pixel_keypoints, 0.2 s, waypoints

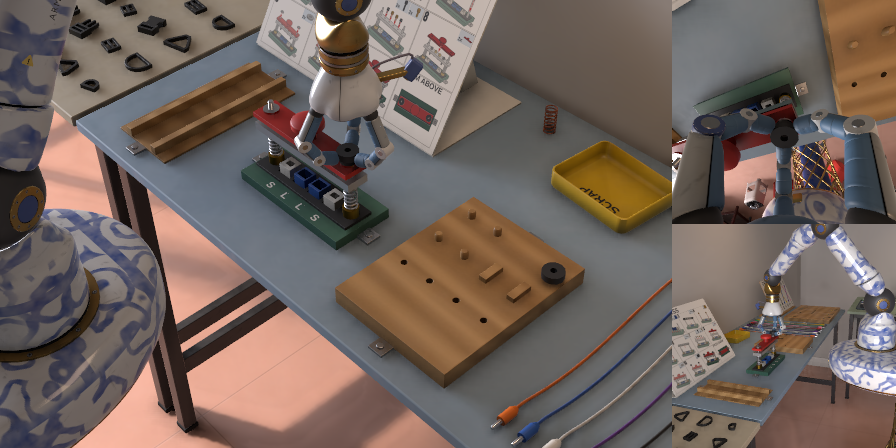R 17 -85 1388, 5 73 69, -17 68 -71, 24, tips 0 -20 132, 17 10 132, -18 10 132. Base. Camera 988, -5 -74 -67

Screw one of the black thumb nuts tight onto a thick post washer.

R508287499515383500509418498t500499500i501500500m499500500 B500500500
